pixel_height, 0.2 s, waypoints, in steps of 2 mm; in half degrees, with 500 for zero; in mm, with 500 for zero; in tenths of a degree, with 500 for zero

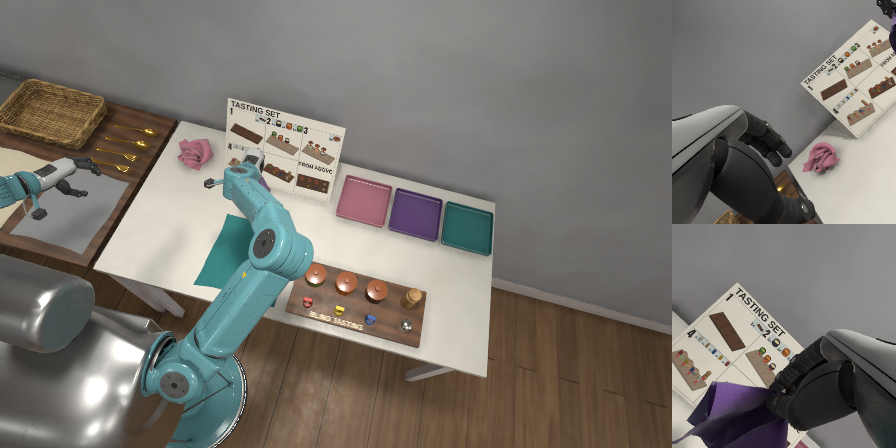R -148 923 639, 5 97 25, 18 -26 95, 0, tips 17 44 122, 22 56 125, 4 51 123. L -597 921 569, 23 94 27, -40 34 -85, 50, tips 15 -14 125, 21 -79 125, 4 -79 126. Base. Camera 2051, 9 89 46, 100 -10 0

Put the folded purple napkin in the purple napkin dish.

R256170564500500500500t501519491i499483492m501497498 L089181565500500500501t500500500i500500500m500500500 B510448497
